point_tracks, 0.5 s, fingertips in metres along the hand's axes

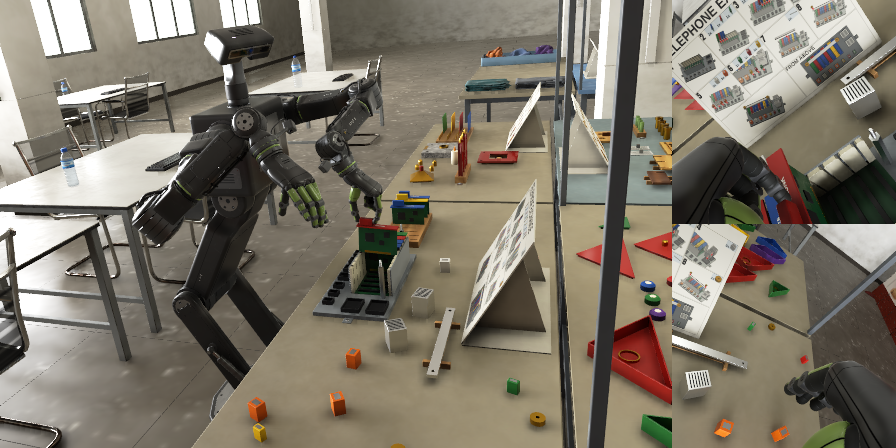R -73 -19 1225, 10 93 36, 78 16 -61, 96, tips 15 -12 123, 21 106 124, 4 106 125, -13 107 122, -28 104 102. L 85 -15 1564, 3 92 39, -95 -10 30, 21, tips 15 -21 124, 15 -69 125, 7 -45 63, -10 -43 56, -22 -42 51. Base. Camera 756, -10 -93 -36
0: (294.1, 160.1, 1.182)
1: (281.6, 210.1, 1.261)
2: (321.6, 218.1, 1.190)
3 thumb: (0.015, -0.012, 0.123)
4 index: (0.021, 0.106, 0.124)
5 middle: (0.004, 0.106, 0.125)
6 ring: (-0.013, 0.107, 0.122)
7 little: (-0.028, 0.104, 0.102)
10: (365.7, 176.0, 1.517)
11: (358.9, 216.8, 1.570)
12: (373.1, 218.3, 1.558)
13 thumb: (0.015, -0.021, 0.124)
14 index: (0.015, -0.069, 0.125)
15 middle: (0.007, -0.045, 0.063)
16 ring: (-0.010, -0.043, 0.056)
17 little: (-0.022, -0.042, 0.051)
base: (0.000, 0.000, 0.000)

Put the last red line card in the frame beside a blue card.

0: (294.1, 160.1, 1.182)
1: (281.7, 210.1, 1.261)
2: (321.7, 218.1, 1.190)
10: (366.8, 178.1, 1.518)
11: (362.5, 219.2, 1.568)
12: (371.4, 220.1, 1.561)
13 thumb: (0.015, -0.035, 0.122)
14 index: (0.016, -0.056, 0.122)
